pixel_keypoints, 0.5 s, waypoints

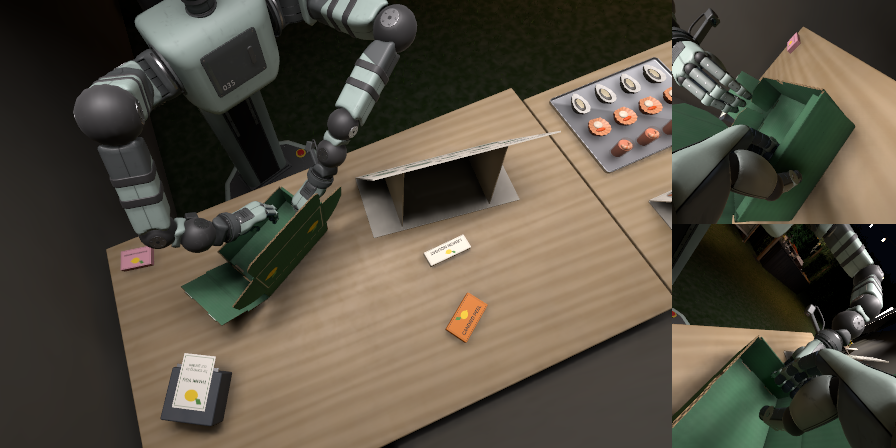R -183 -5 905, 22 29 93, 67 -74 8, 28, tips 12 19 104, 17 60 105, 3 60 105, -10 60 102. L -79 -40 984, 6 41 91, 73 -64 24, 4, tips 13 -33 104, 18 -51 105, 3 -49 104, -10 -48 102. Base. Camera 1732, -6 -36 -93

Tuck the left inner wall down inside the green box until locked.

R385550470397589462415565472t500500500i500501499m500501500r500501500 L464444500472474499468480501t500487496i500506498m501506497r500502499
